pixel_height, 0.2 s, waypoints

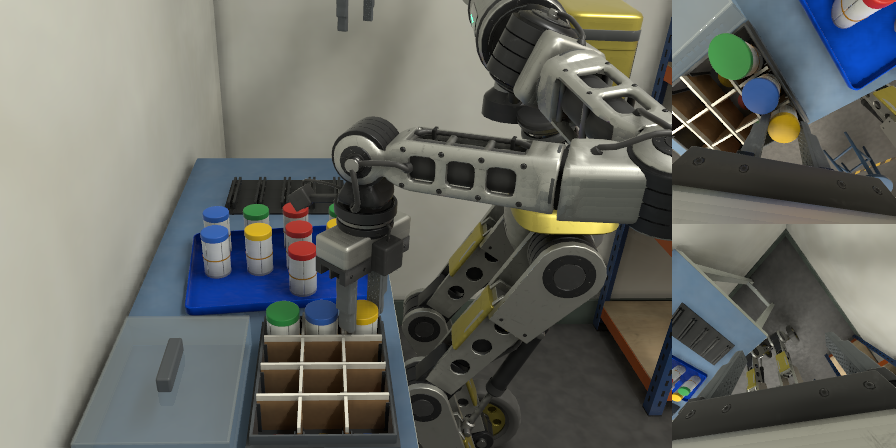R 44 266 1365, 0 100 0, 47 0 88, 110. L 35 462 615, 0 100 0, 69 0 72, 39. Base. Camera 533, 0 48 87, 100 -1 0

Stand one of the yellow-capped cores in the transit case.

R355019267500499500500 L361311071501500500515 B500500500
